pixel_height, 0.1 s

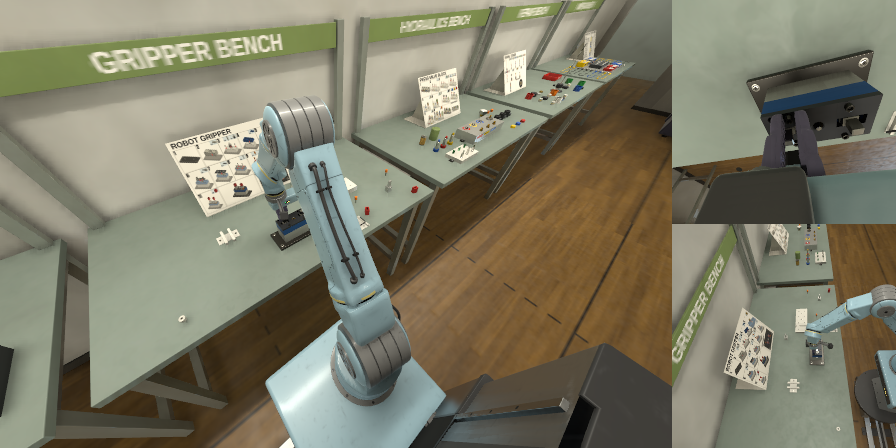R -196 568 571, 0 100 0, 80 0 59, 12. Base. Camera 664, 0 73 68, 100 0 0

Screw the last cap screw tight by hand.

R281215096500441500500
